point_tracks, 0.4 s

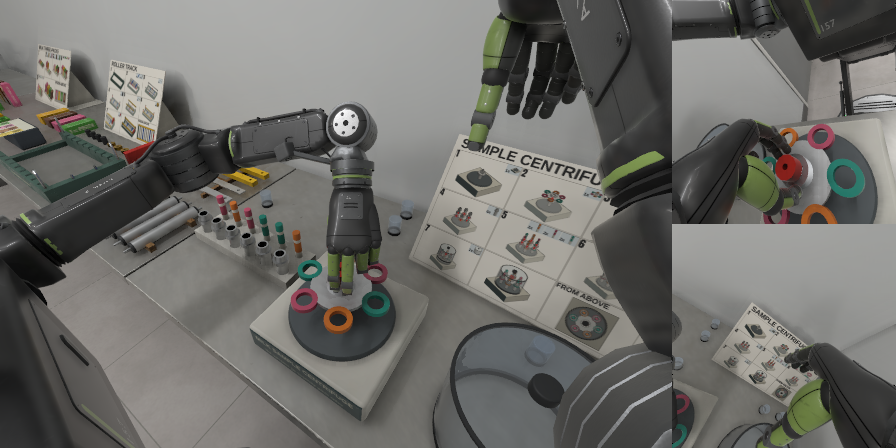R 172 -108 333, 3 78 62, 67 -48 57, 96, tips 15 -12 123, 21 106 124, 4 106 125, -13 107 122, -28 104 102. L 10 77 516, 2 78 63, 4 -63 78, 42, tips 15 -18 124, 24 -75 125, 6 -75 125, -10 -40 66, -21 -39 60. Base. Camera 550, -3 -78 -62
0: (544.0, -26.8, 0.259)
1: (476.8, 137.2, 0.300)
2: (519.1, 104.5, 0.367)
3: (0.015, -0.012, 0.123)
4: (0.021, 0.106, 0.124)
5: (0.004, 0.106, 0.125)
6: (-0.013, 0.107, 0.122)
7: (-0.028, 0.104, 0.102)
10: (340.3, 210.8, 0.441)
11: (341.7, 256.9, 0.540)
12: (340.8, 285.6, 0.492)
13: (0.015, -0.018, 0.124)
14: (0.024, -0.075, 0.125)
15: (0.006, -0.075, 0.125)
16: (-0.010, -0.040, 0.066)
17: (-0.021, -0.039, 0.060)
base: (0.000, 0.000, 0.000)

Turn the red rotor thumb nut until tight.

0: (544.8, -26.4, 0.259)
1: (477.5, 137.7, 0.300)
2: (519.7, 104.8, 0.366)
10: (339.9, 210.9, 0.442)
11: (329.3, 259.9, 0.537)
12: (353.9, 281.9, 0.498)
14: (0.024, -0.076, 0.126)
15: (0.006, -0.076, 0.125)
16: (-0.010, -0.040, 0.065)
17: (-0.021, -0.039, 0.059)
